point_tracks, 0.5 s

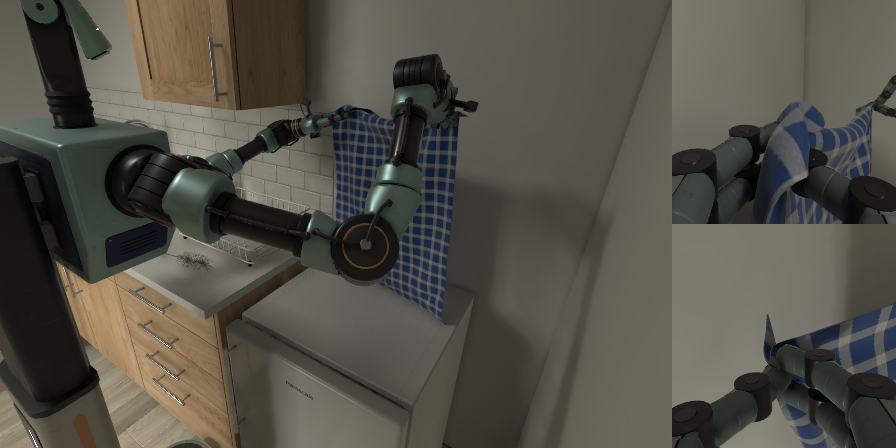R 260 -251 812, 51 -1 86, -28 94 17, 0, tips 0 -5 145, 12 4 148, -12 5 147. L 31 -332 1089, 92 -14 -37, -29 41 -87, 0, tips 0 1 145, 12 -5 148, -12 -6 148. Camera 683, 2 -91 -41
0: (435.0, 97.2, 0.708)
1: (450.3, 108.4, 0.810)
2: (447.4, 117.2, 0.813)
3: (0.000, -0.005, 0.145)
4: (0.012, 0.004, 0.148)
5: (-0.012, 0.005, 0.147)
10: (310.2, 123.9, 1.134)
11: (344.4, 115.0, 1.081)
12: (346.1, 114.1, 1.098)
13: (0.000, 0.001, 0.145)
14: (0.012, -0.005, 0.148)
15: (-0.012, -0.006, 0.148)

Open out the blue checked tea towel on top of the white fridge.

0: (437.8, 92.9, 0.753)
1: (462.6, 87.9, 0.832)
2: (460.7, 96.9, 0.841)
3: (0.000, 0.017, 0.132)
4: (0.012, -0.017, 0.137)
5: (-0.012, -0.015, 0.137)
10: (316.1, 113.0, 1.131)
11: (351.6, 99.7, 1.096)
12: (351.9, 99.1, 1.114)
13: (0.000, -0.021, 0.131)
14: (0.012, 0.015, 0.136)
15: (-0.012, 0.014, 0.137)
